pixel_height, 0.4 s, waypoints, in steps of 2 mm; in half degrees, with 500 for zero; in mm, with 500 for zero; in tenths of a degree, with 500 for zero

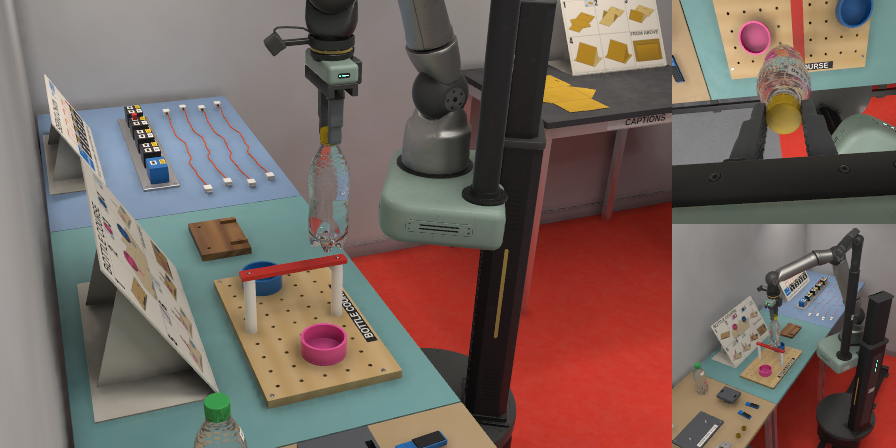R -4 440 1163, 0 100 1, -34 -1 94, 30. Base. Camera 1546, 1 46 89, 100 -1 0

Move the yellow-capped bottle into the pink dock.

R326200509499500500490 B500500500
